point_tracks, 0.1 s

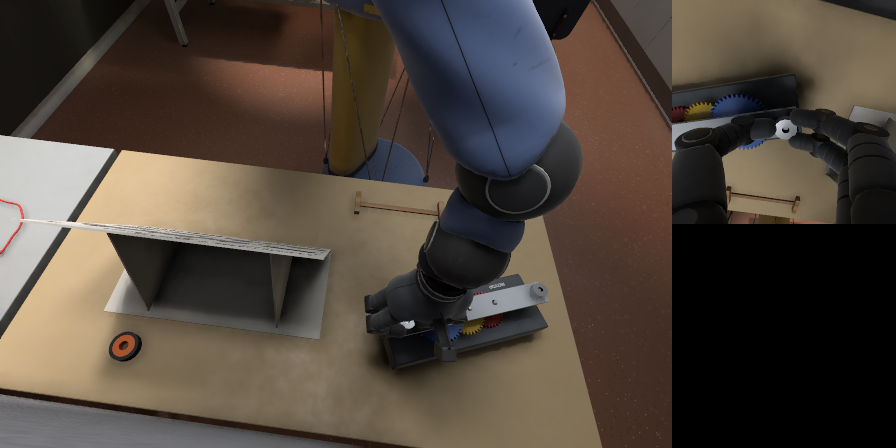R 118 164 552, -4 53 85, -100 0 -5, 13, tips 0 -20 158, 15 16 159, -15 16 160. Base. Camera 1472, 4 -53 -85
0: (425.5, 297.1, 0.450)
1: (415.9, 321.6, 0.553)
2: (396.0, 321.8, 0.551)
3: (0.000, -0.020, 0.158)
4: (0.015, 0.016, 0.159)
5: (-0.015, 0.016, 0.160)
base: (0.000, 0.000, 0.000)

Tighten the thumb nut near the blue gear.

0: (425.7, 298.2, 0.449)
1: (411.9, 325.1, 0.549)
2: (400.4, 320.2, 0.553)
3: (0.000, -0.016, 0.156)
4: (0.015, 0.013, 0.158)
5: (-0.015, 0.013, 0.158)
